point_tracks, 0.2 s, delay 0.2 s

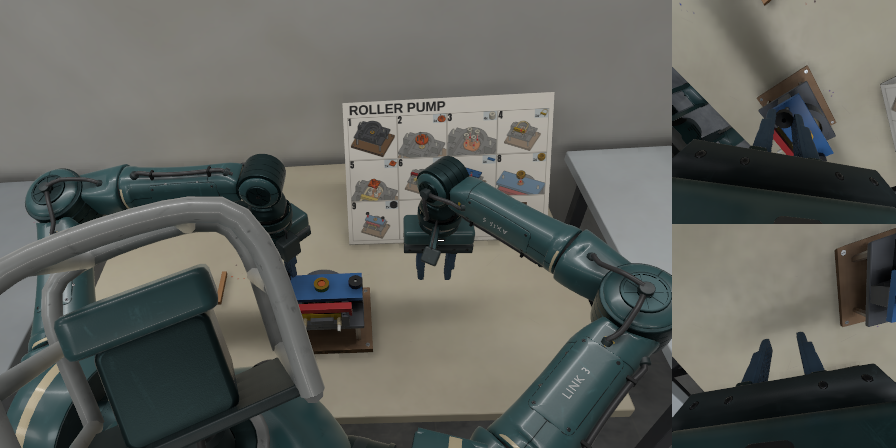R 174 84 900, 7 71 70, -100 1 10, 35. L -90 87 870, 7 71 70, 72 -52 46, 23. Base. Camera 814, -7 -71 -70
0: (437.8, 222.6, 0.816)
1: (449.0, 270.6, 0.898)
2: (417.4, 270.5, 0.903)
10: (271.1, 224.0, 0.787)
11: (291.8, 266.7, 0.880)
12: (272.7, 281.0, 0.860)
base: (0.000, 0.000, 0.000)

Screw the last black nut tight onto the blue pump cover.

0: (437.8, 222.6, 0.816)
1: (448.9, 270.6, 0.897)
2: (417.3, 270.5, 0.903)
10: (272.7, 225.0, 0.792)
11: (288.3, 271.0, 0.880)
12: (279.5, 277.7, 0.871)
